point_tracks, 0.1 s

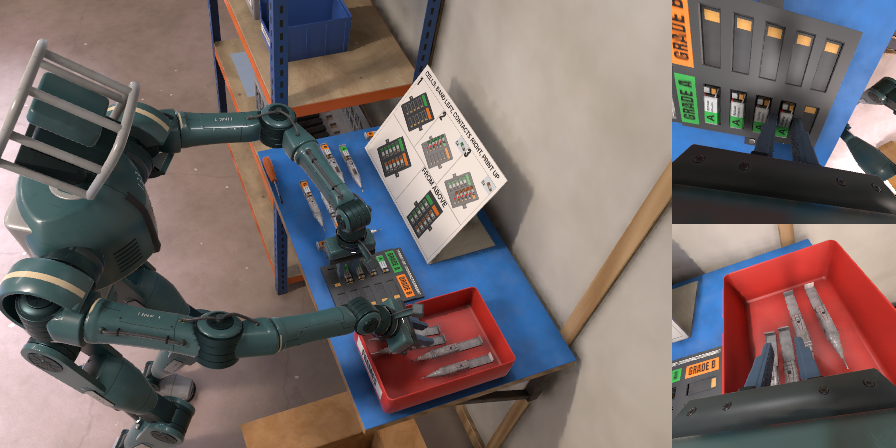R 196 243 1505, 69 28 67, 25 77 -59, 30. L 26 111 1637, -6 62 79, -94 22 -25, 20. Base. Camera 1378, 6 -62 -79
0: (389.0, 323.0, 1.425)
1: (419.8, 323.3, 1.520)
2: (427.2, 342.6, 1.491)
10: (349.5, 239.5, 1.542)
11: (337.8, 271.2, 1.632)
12: (353.6, 267.2, 1.642)
base: (0.000, 0.000, 0.000)

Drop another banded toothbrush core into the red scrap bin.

0: (388.7, 322.3, 1.421)
1: (419.6, 322.6, 1.516)
2: (427.0, 342.0, 1.487)
10: (349.6, 238.9, 1.541)
11: (335.9, 271.2, 1.629)
12: (355.6, 266.2, 1.641)
